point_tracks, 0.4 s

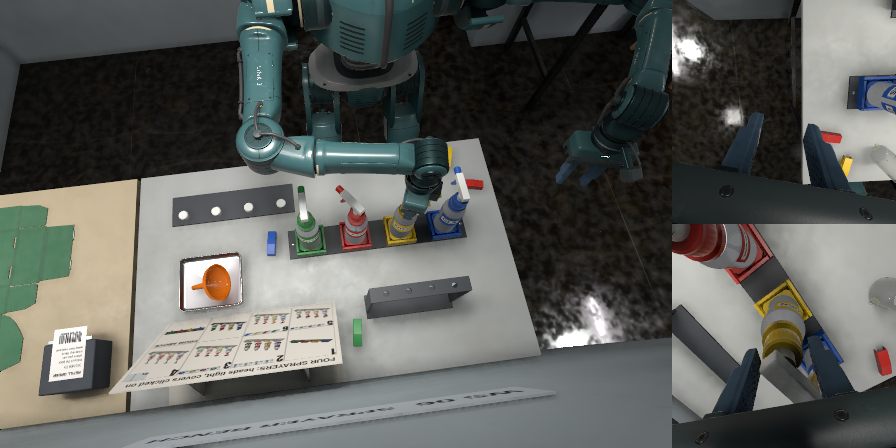R 169 -44 895, 1 34 94, 26 -91 32, 46. L 509 -98 844, 0 47 88, -99 -12 6, 40. Base. Camera 1021, -1 -34 -94
0: (419.7, 180.3, 0.782)
1: (406.6, 216.7, 0.885)
2: (412.3, 190.6, 0.906)
10: (606.5, 140.7, 0.738)
11: (557.8, 175.7, 0.846)
12: (586.7, 178.8, 0.842)
base: (0.000, 0.000, 0.000)

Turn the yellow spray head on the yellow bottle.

0: (419.1, 181.5, 0.788)
1: (406.2, 217.6, 0.890)
2: (411.9, 191.7, 0.911)
